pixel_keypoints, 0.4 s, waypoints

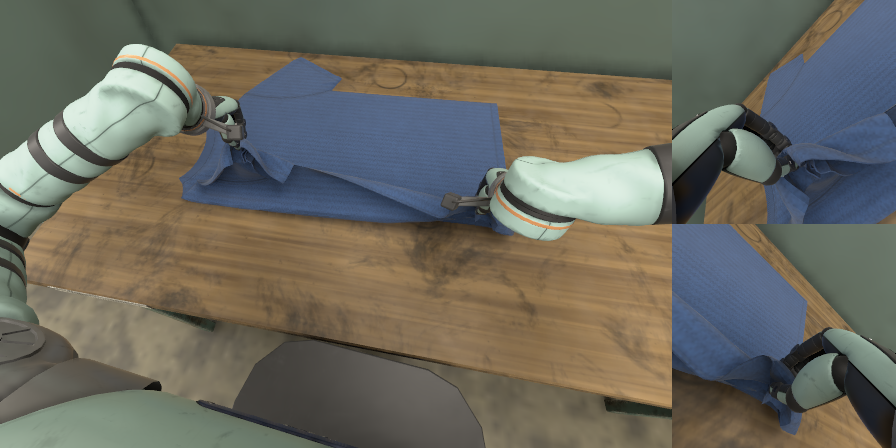R 246 -28 506, 5 47 88, 39 -82 42, 2, tips 12 35 102, 17 48 104, 4 51 104. L -170 -141 517, 4 47 88, -10 88 -47, 0, tips 11 -36 103, 17 -48 105, 3 -47 104. Base. Head 14 52. Camera 513, -4 -48 -88

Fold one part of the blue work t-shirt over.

R682418482645492487647479483t503510496i499493498m500497499 L376297482402395485405382485t505474486i500519491m501508496 B514507500 E500500
